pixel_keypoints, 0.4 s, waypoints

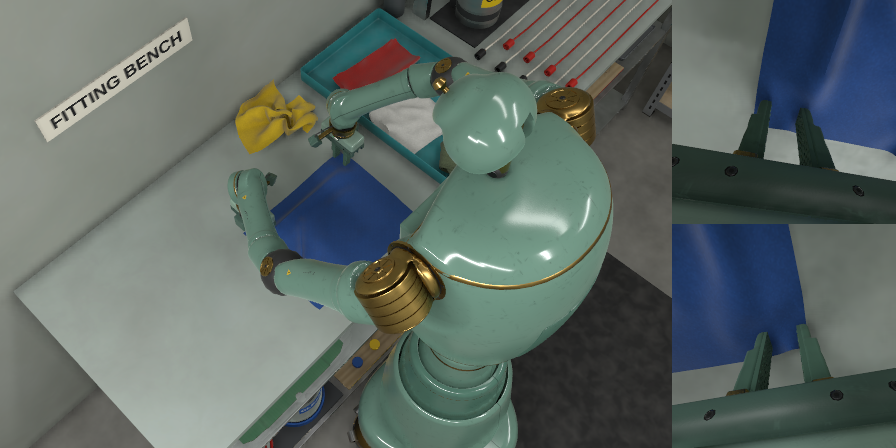R 15 -180 1890, -2 49 87, -72 -61 32, 27. L -199 20 1773, 0 50 87, 72 60 -34, 27. Base. Camera 2330, 1 -49 -87

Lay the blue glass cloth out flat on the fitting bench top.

R506357500511405500498390500 L414472500426518500413501500 B500500500
